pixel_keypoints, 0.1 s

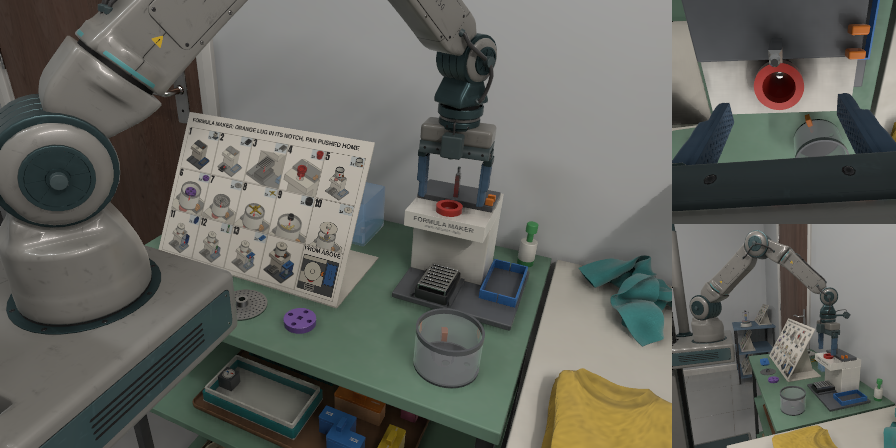R 195 -52 896, 0 88 47, 91 19 -36, 88. Base. Camera 582, 0 -88 -47

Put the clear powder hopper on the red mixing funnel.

R624350462581451459652463470 B500500500
